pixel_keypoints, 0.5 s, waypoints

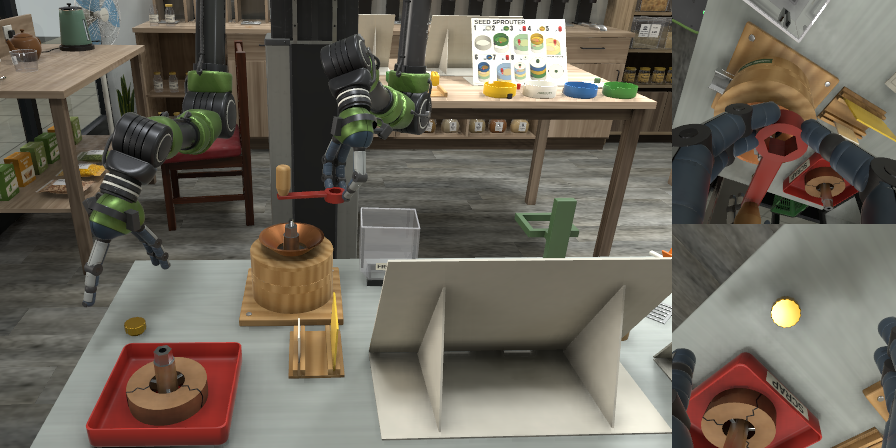R -355 91 971, -2 90 43, 52 -36 77, 126, tips 0 -76 146, 12 74 146, -12 75 147. L 11 -64 1058, -18 92 34, 48 38 -79, 21, tips 0 20 144, 12 -11 145, -12 -24 146. Base. Camera 1356, 1 -90 -43

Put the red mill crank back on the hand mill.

R281482500255607500324552500t500500500i500500500m500500500 L480371484469469492466461483t500479492i500510496m500527488 B500500500
